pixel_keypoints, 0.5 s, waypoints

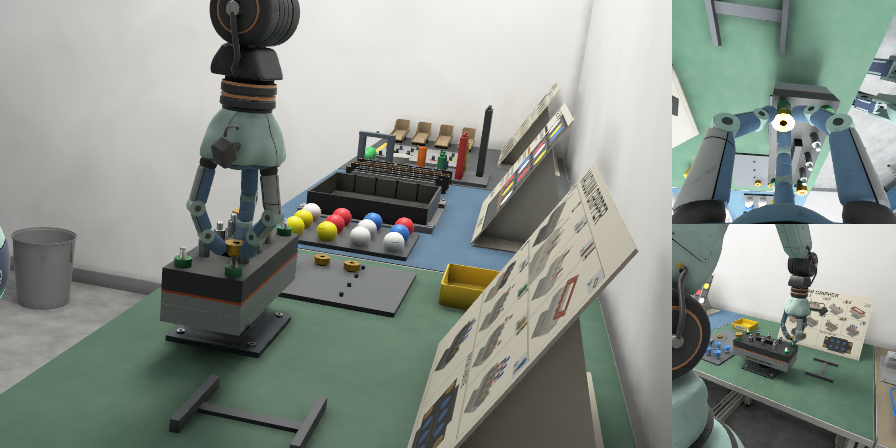R -112 20 918, -11 96 25, -79 -23 56, 21, tips 0 -18 146, 15 9 147, -17 9 146. Base. Camera 401, 10 -96 -24

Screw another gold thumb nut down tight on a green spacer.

R408382503407544507391535498t500509497i489492494m511493495
